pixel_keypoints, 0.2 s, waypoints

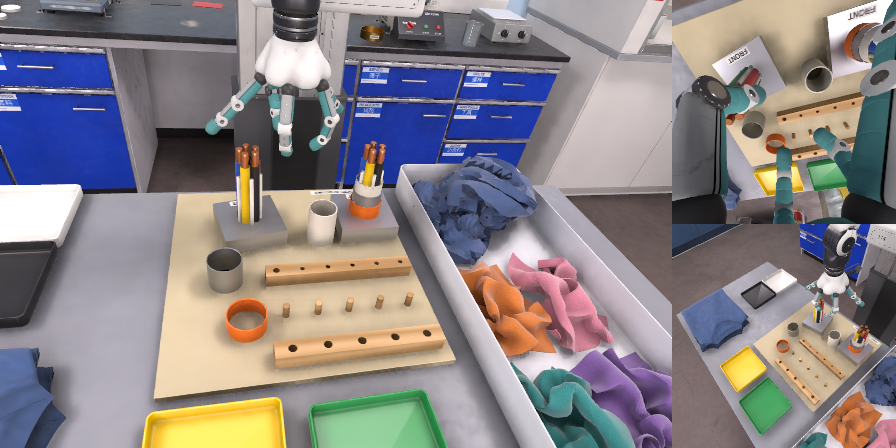R -71 -141 676, -10 77 63, 53 58 -62, 66, tips 0 -41 146, 110 -35 132, 24 33 146, -24 33 146, -112 -36 130. Camera 548, 11 -77 -63

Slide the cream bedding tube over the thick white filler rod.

R470255505449351501484388508t500500500i503499496m500500500r500500500l500500501
